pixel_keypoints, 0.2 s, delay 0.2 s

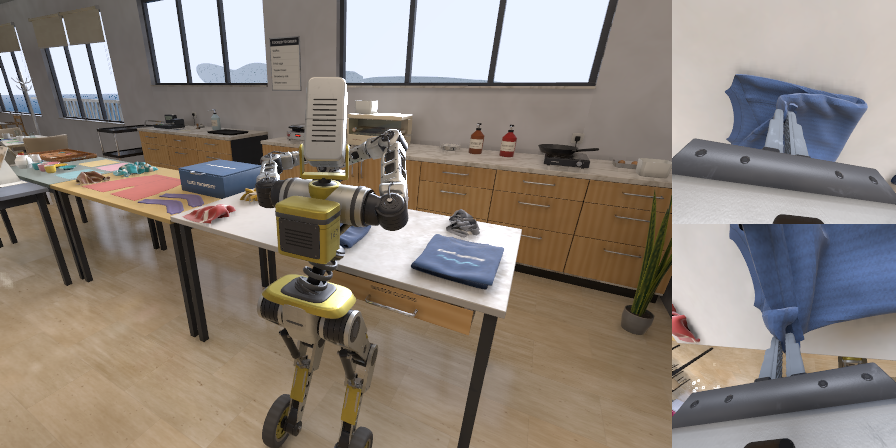R -113 -68 1457, -35 78 52, 80 53 -26, 7. L -17 -142 1638, 0 93 38, 87 18 -45, 5. Base. Camera 1448, 1 -93 -37

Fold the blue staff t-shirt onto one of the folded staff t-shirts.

R478454518464482519471490518 L490429518492465519489465515 B500500500
